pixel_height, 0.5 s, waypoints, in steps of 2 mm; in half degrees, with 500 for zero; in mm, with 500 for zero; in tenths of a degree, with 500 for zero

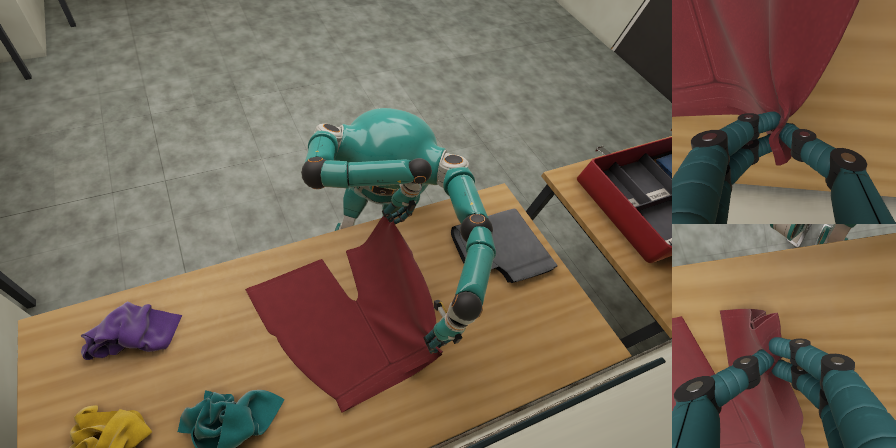R 294 1150 795, -8 100 -2, 95 9 30, 0, tips 0 -17 143, 12 -5 144, -12 -4 144. L 397 1211 394, -5 99 -10, 95 8 31, 0, tips 0 4 145, 12 -11 146, -12 -11 146. Base. Camera 2130, 7 83 55, 100 -8 0

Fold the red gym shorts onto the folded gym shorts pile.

R395217490500499499500t500521490i500484490m500483490 L436344459500500500500t500472481i500522490m500522490 B517468514
